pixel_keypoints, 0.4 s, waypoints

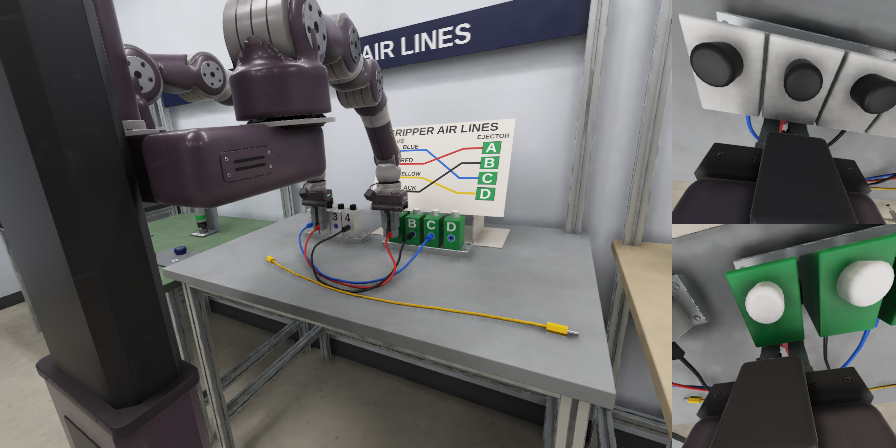R 163 26 1006, 9 96 27, 84 8 -54, 16. L -54 6 1147, 8 96 28, 84 9 -54, 16. Base. Camera 1200, -8 -96 -28

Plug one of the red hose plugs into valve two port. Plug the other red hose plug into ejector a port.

R552452503551511499557511508 L481449502486501506482500499 B500500500
